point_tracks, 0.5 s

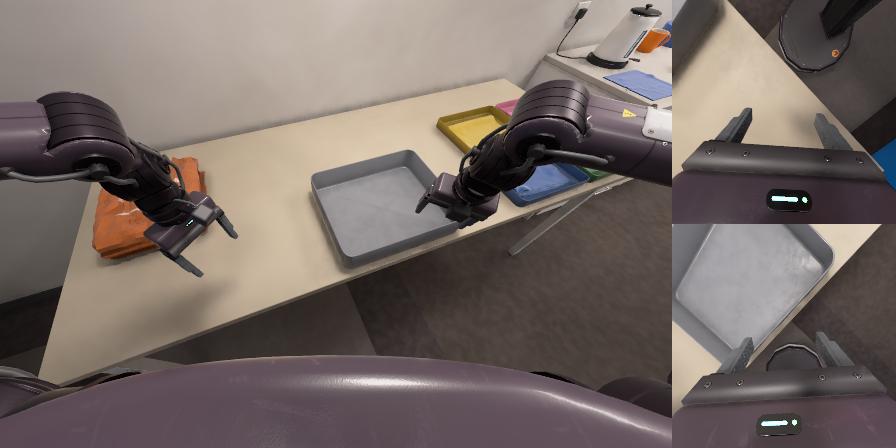R 240 -19 549, -1 34 94, 92 36 -12, 90. L -252 57 500, 16 63 76, -49 72 -49, 90. Base. Head 0 55. Camera 653, 0 -57 -82
0: (468.2, 190.1, 0.436)
1: (416.8, 206.1, 0.556)
2: (463.9, 223.3, 0.543)
10: (175.7, 212.3, 0.409)
11: (193.2, 272.2, 0.473)
12: (232.3, 230.9, 0.528)
base: (0.000, 0.000, 0.000)
head: (-0.001, 0.960)

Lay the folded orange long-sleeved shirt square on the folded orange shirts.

0: (468.3, 190.1, 0.437)
1: (417.0, 206.0, 0.556)
2: (464.0, 223.2, 0.544)
10: (176.2, 212.0, 0.409)
11: (193.6, 271.9, 0.474)
12: (232.6, 230.7, 0.528)
base: (-0.020, -0.013, 0.076)
head: (0.001, 0.960)
